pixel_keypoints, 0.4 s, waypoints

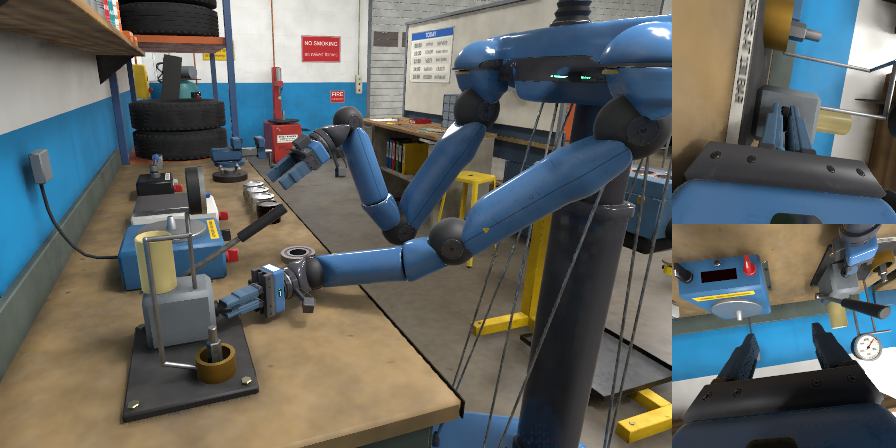R -135 -108 1056, -74 65 -18, 46 29 -84, 75. L -208 161 860, -69 23 -68, 0 -95 -31, 11. Camera 485, 0 -95 -32

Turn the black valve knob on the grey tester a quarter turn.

R479385500436425500450437500 L440592502391603498393639506
